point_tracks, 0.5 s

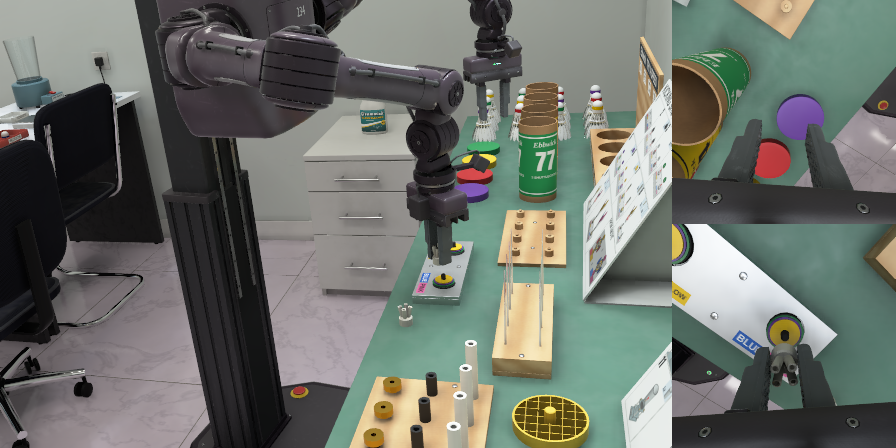R 176 51 1243, 11 92 38, 48 29 -83, 21. L 332 -234 1540, 11 92 38, -97 18 -15, 36. Camera 618, -11 -92 -38
0: (434.6, 187.0, 1.198)
1: (431.3, 249.3, 1.260)
2: (445.8, 257.1, 1.226)
10: (491.1, 54.4, 1.495)
11: (480.1, 113.8, 1.536)
12: (505.1, 109.6, 1.545)

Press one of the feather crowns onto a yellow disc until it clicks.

0: (437.1, 196.4, 1.207)
1: (435.6, 258.8, 1.265)
2: (446.2, 264.7, 1.240)
10: (491.0, 54.2, 1.493)
11: (480.1, 113.6, 1.535)
12: (505.0, 109.5, 1.544)
